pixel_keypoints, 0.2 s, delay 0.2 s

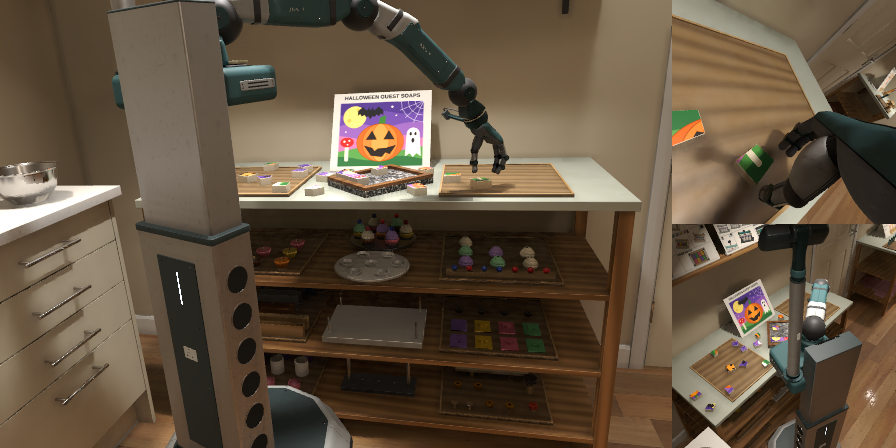R 432 -161 1501, -6 97 23, 94 -2 34, 55, tips 15 12 124, 21 82 125, 4 82 126. Base. Camera 402, -6 -95 -31

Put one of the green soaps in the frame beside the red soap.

R648362515631422516655423517t500500500i500500500m500500500 B500500500
